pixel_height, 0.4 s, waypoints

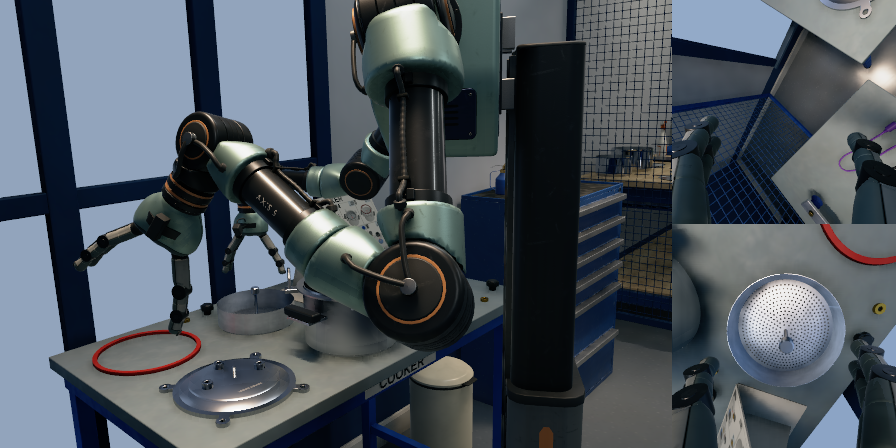R -227 410 1470, 0 100 0, -96 0 27, 126, tips 0 -76 145, 12 75 146, -12 75 146. L -281 236 756, -57 81 13, 79 58 -19, 126, tips 0 75 145, 12 -74 147, -12 -74 147. Base. Camera 556, -1 20 98, 100 4 0

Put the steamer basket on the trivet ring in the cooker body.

R253270137500500500484t500513500i500487501m500486500 B500500500
